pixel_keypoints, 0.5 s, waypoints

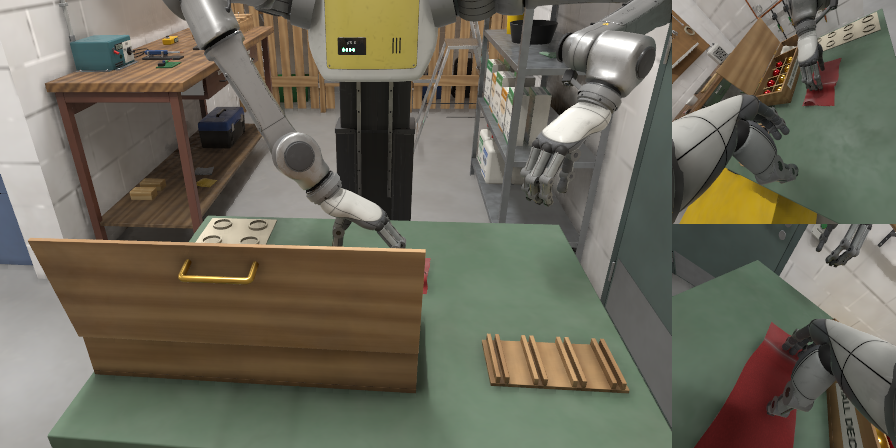R 54 62 968, 5 88 47, 98 4 -19, 87, tips 11 2 134, 24 105 135, 7 105 135, -11 107 131. L 361 -59 890, 3 88 47, 85 -27 46, 50, tips 13 -18 134, 25 -84 135, 6 -84 135, -11 -84 131. Base. Camera 539, -3 -88 -47

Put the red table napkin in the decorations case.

R516460504493545503545549504t500499499i500495500m500496500r500495500 L722344500722440499697454501t500500500i500499500m500500500
